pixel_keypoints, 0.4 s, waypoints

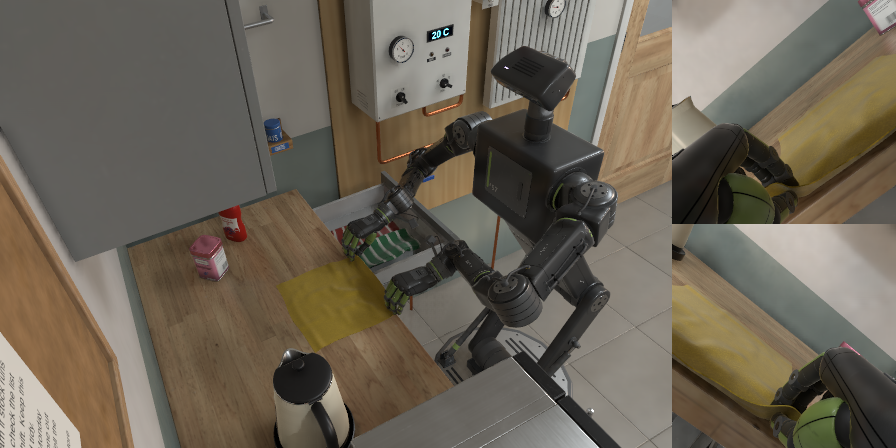R 54 98 1583, -35 87 35, -77 -7 -63, 0, tips 16 46 121, 22 56 125, 4 54 124, -13 52 122, -28 54 109. L 153 218 1420, -39 82 42, 85 14 50, 0, tips 15 -45 122, 21 -56 125, 5 -53 124, -13 -51 122, -27 -52 109. Base. Camera 2002, -9 -78 -62

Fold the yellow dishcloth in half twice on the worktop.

R525486484514539487509539487t502517491i498487494m500496498r500500500l500500500 L567559481553612484546612485t503479489i499514494m500506497r500500500l500500500 B500500500
